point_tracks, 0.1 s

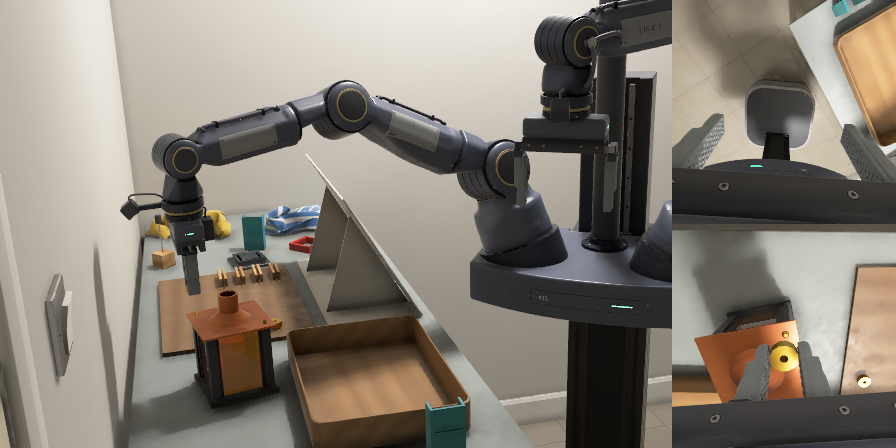R -244 102 1453, 6 95 30, -28 -27 92, 25. L 326 -35 1220, 6 95 30, -91 -7 42, 110. Base. Camera 700, -6 -95 -30
0: (183.5, 215.8, 1.417)
1: (193.2, 287.7, 1.432)
2: (189.8, 278.8, 1.474)
10: (565.0, 115.3, 1.185)
11: (517.8, 195.8, 1.247)
12: (610.5, 201.5, 1.193)
base: (0.000, 0.000, 0.000)

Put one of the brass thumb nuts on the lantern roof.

0: (184.4, 219.7, 1.421)
1: (192.7, 289.0, 1.447)
2: (191.2, 285.0, 1.465)
10: (565.0, 115.4, 1.185)
11: (517.9, 196.0, 1.247)
12: (610.6, 201.6, 1.193)
